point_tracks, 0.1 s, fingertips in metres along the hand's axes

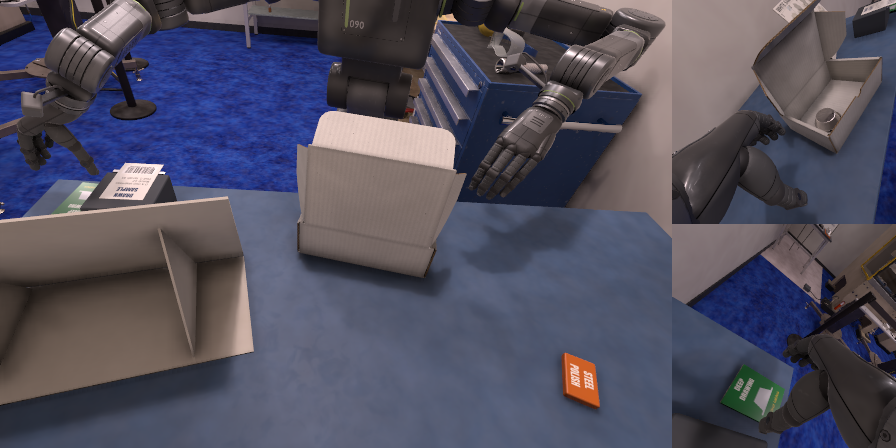R -515 -111 654, -9 72 69, -99 -12 -1, 91, tips 15 -6 124, 21 100 126, 4 100 125, -13 99 122, -27 97 106. L 283 -88 646, -27 70 66, 64 -38 67, 83, tips 15 3 124, 21 -96 125, 4 -96 125, -13 -96 122, -28 -98 106. Base. Camera 503, 8 -72 -69
0: (30.5, 103.5, 0.572)
1: (92.2, 167.8, 0.655)
2: (33.4, 160.9, 0.653)
3 thumb: (0.015, -0.006, 0.124)
4 index: (0.021, 0.100, 0.126)
5 middle: (0.004, 0.100, 0.125)
6 ring: (-0.013, 0.099, 0.122)
7 little: (-0.027, 0.097, 0.106)
10: (527.1, 118.1, 0.567)
11: (495.5, 168.4, 0.681)
12: (476.2, 184.6, 0.612)
13 thumb: (0.015, 0.003, 0.124)
14 index: (0.021, -0.096, 0.125)
15 middle: (0.004, -0.096, 0.125)
16 ring: (-0.013, -0.096, 0.122)
17 little: (-0.028, -0.098, 0.106)
base: (0.000, 0.000, 0.000)

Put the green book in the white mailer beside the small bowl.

0: (33.2, 108.3, 0.576)
1: (94.1, 171.5, 0.659)
2: (36.0, 164.8, 0.658)
6 ring: (-0.013, 0.100, 0.122)
7 little: (-0.028, 0.100, 0.104)
10: (527.1, 118.0, 0.567)
11: (495.5, 168.2, 0.681)
12: (476.2, 184.5, 0.612)
13 thumb: (0.015, 0.002, 0.124)
